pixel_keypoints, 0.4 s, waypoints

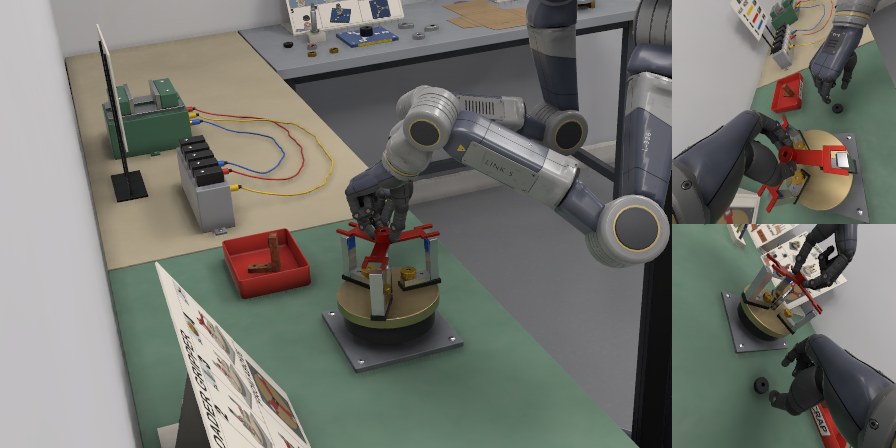R 95 15 1627, -9 94 34, -45 26 -85, 27, tips 15 18 124, 15 76 125, 6 44 74, -10 41 66, -21 39 60. L 73 10 1420, 8 90 44, 74 24 -63, 21, tips 15 -27 124, 24 -62 125, 6 -64 125, -10 -43 56, -22 -42 51. Base. Camera 1673, -8 -89 -44

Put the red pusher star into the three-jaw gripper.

R559415500557505501546518499t500500500m500500500l500500500 L543403501552513504540507497t501490497i499504499m500505498r500500500l500500500 B500500500
